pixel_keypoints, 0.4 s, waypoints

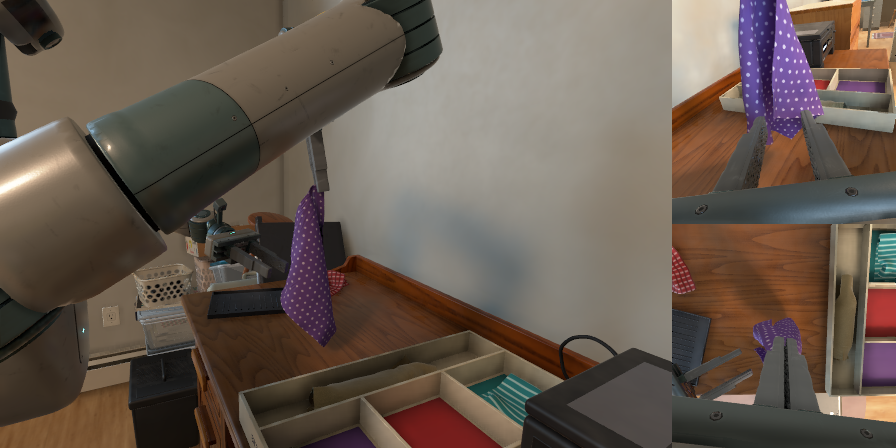R -29 -77 777, 15 96 23, 34 17 -93, 2. L -135 98 854, 78 36 -52, -59 13 -80, 41. Base. Camera 423, 2 -98 -18

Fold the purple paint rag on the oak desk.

R475351500483441496487442504 L403533500428569500448560500 B500500500
